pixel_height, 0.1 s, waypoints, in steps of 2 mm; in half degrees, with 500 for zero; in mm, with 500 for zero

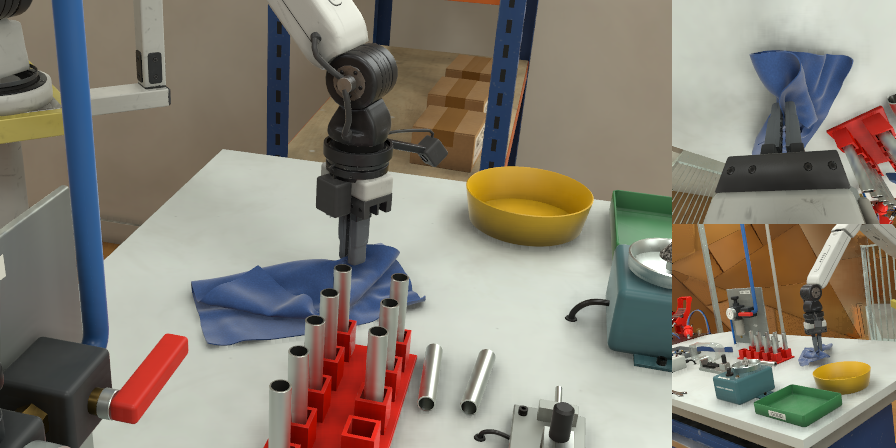R 36 431 834, 0 100 0, 65 -1 -76, 3. Camera 1374, 2 43 90, 100 -4 0

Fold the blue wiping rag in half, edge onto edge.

R352249472500500500502
